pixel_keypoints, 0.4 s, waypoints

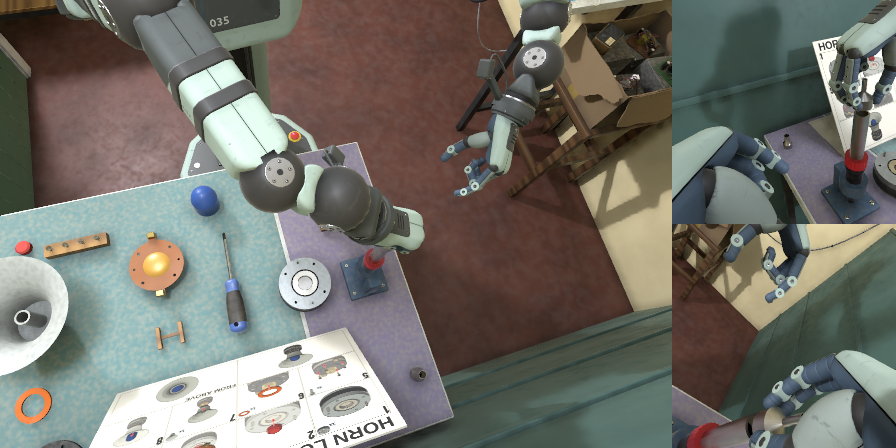R 81 22 615, -10 34 93, 99 0 11, 18, tips 13 22 104, 20 51 105, 5 54 105, -9 36 47. L 195 -82 672, -72 39 58, -25 -92 31, 36, tips 13 -6 104, 13 -72 105, 5 -37 62, -8 -34 55. Base. Camera 807, 10 -34 -93

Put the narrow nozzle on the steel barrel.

R573474502544519503559519500t500513497i499497498m500490496r500500501 L686370499611405499621445501t500500500i501500500m500500500r500500500 B500500500
